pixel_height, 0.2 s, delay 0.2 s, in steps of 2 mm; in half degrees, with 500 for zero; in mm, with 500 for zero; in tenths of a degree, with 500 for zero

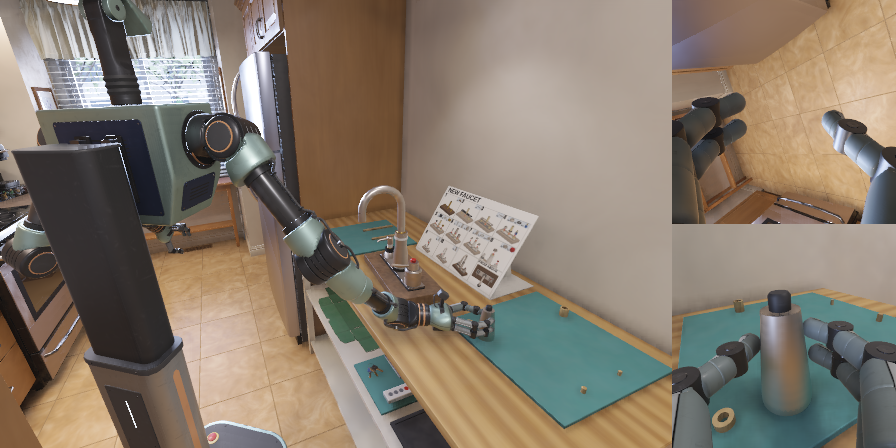R 372 572 711, 99 3 -12, -12 0 -99, 35, tips 0 -27 146, 12 22 147, -12 27 147. L -655 530 1211, 16 74 65, -11 67 -73, 60, tips 0 39 145, 12 -38 146, -12 -38 146. Base. Camera 1498, -2 37 93, 100 5 0

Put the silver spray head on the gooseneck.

R484318463500500500481t500519494i500488495m500485496 L182241484500500500501t500500500i500500500m500500500 B500500500
